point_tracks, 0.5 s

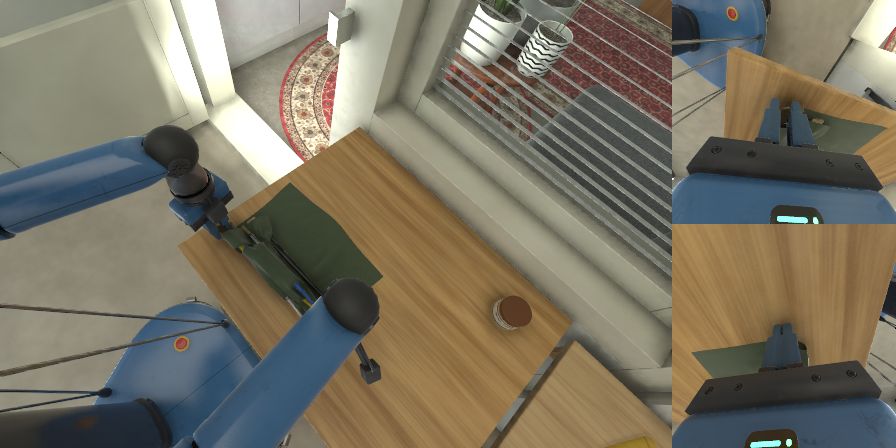R -7 198 640, -11 41 91, -76 55 -35, 2. L -238 8 692, 2 51 86, 61 -69 40, 16. Base. Camera 679, 9 -43 -90
0: (339.2, 318.3, 0.531)
1: (335.6, 324.4, 0.643)
2: (326.8, 332.0, 0.636)
10: (196.4, 192.0, 0.589)
11: (224.6, 220.8, 0.699)
12: (211.6, 232.9, 0.684)
base: (0.000, 0.000, 0.000)

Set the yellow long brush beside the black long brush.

0: (339.1, 318.4, 0.532)
1: (335.2, 324.8, 0.644)
2: (327.1, 331.9, 0.637)
10: (191.7, 188.8, 0.591)
11: (217.7, 220.6, 0.698)
12: (210.3, 227.4, 0.690)
